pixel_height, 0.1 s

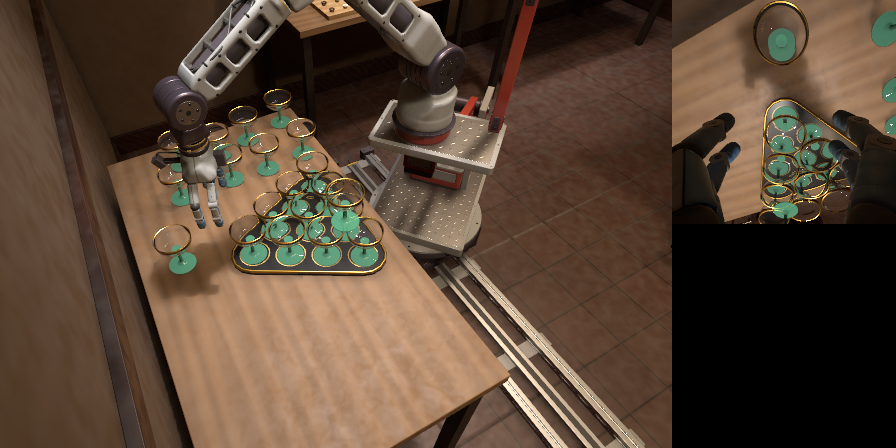R -288 721 715, 1 100 0, -10 0 100, 104, tips 18 -60 147, 18 60 147, -18 60 147, -18 -60 147. Base. Camera 927, -2 75 67, 100 2 0

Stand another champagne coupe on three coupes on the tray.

R189205197500513501501t500499500i500500500m500500500r500500500 B500500500
